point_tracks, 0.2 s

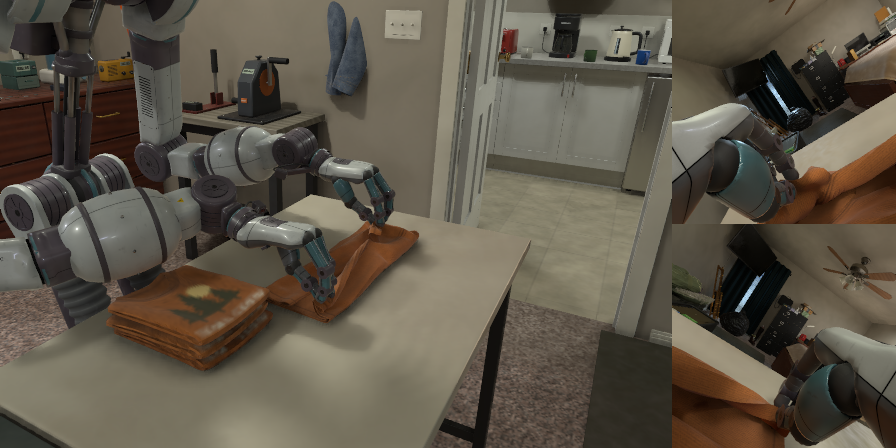R -26 117 933, 45 89 6, 72 -33 -61, 0, tips 20 53 151, 27 68 154, 6 65 153. L 89 -13 1172, 47 88 10, -76 35 55, 0, tips 23 -52 151, 35 -69 155, 6 -67 153. Base. Camera 515, 1 -92 -39
0: (288.4, 228.8, 0.926)
1: (316.0, 291.2, 0.939)
2: (324.0, 288.4, 0.927)
3: (0.020, 0.053, 0.151)
4: (0.027, 0.068, 0.154)
5: (0.006, 0.065, 0.153)
10: (349.8, 168.7, 1.160)
11: (371.9, 218.8, 1.177)
12: (379.2, 215.5, 1.166)
13: (0.023, -0.052, 0.151)
14: (0.035, -0.069, 0.155)
15: (0.006, -0.067, 0.153)
base: (0.000, 0.000, 0.000)

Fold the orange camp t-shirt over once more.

0: (284.2, 231.9, 0.934)
1: (313.7, 293.3, 0.944)
2: (321.4, 290.0, 0.931)
3: (0.025, 0.080, 0.139)
4: (0.029, 0.048, 0.145)
5: (0.006, 0.060, 0.149)
10: (343.6, 175.7, 1.171)
11: (367.9, 224.1, 1.187)
12: (375.0, 220.6, 1.177)
13: (0.026, -0.079, 0.138)
14: (0.029, -0.048, 0.145)
15: (0.007, -0.058, 0.149)
